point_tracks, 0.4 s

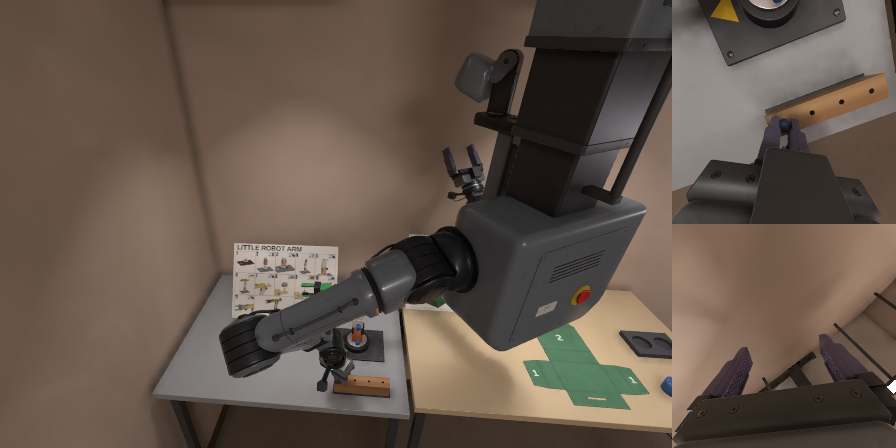R 419 -251 1156, -26 -95 18, -92 19 -35, 94. L 15 484 1072, 14 73 67, 82 30 -50, 15. Base. Camera 1017, 1 -87 -50
0: (469.5, 182.2, 1.135)
1: (470.7, 147.8, 1.177)
2: (444.4, 151.5, 1.136)
10: (334.4, 358.3, 0.992)
11: (344.3, 378.9, 1.063)
12: (335.2, 373.2, 1.081)
base: (0.000, 0.000, 0.000)

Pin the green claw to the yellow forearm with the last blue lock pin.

10: (334.4, 353.6, 0.981)
11: (342.5, 373.4, 1.056)
12: (337.1, 370.1, 1.067)
